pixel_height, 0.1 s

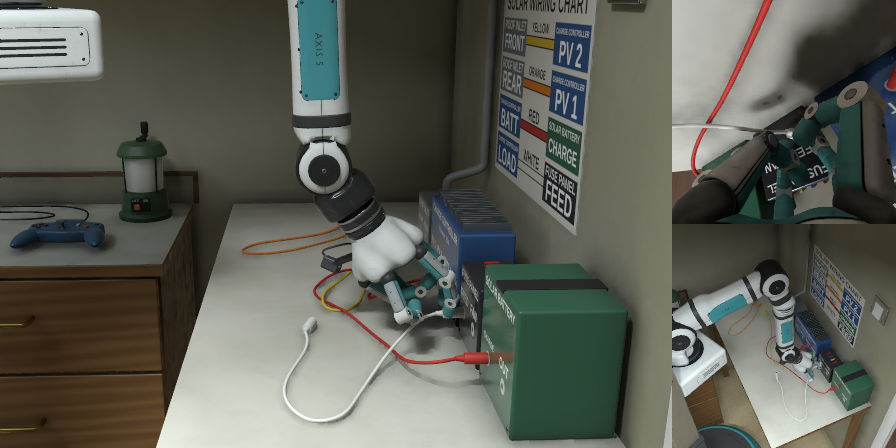R 128 410 989, 57 82 3, 82 -58 4, 40, tips 0 28 100, 26 -8 108, 17 22 147, -17 23 147, -25 -8 109. Base. Camera 456, 0 28 96, 100 0 0

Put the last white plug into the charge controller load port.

R427306054500500500499i500500500m500500500r500500500l501500500 B500500500
